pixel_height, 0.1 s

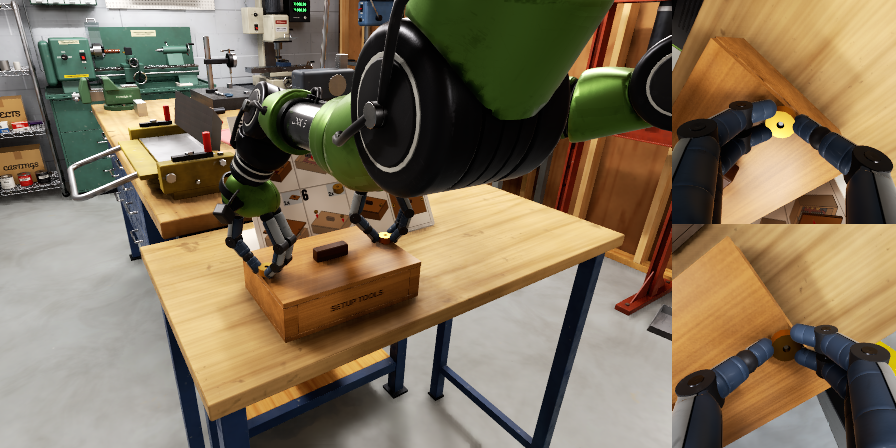R 87 341 711, 15 99 -1, 99 -14 4, 14, tips 0 -17 144, 12 14 145, -12 16 145. L -111 343 598, 13 99 -6, -91 14 39, 14, tips 0 15 143, 12 -15 145, -12 -16 146. Base. Camera 427, 0 41 91, 100 0 0

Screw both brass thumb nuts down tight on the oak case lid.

R384232087501498500486t500512496i500493498m500491497 L265263087500497500486t500487495i500509497m500512496 B500500500
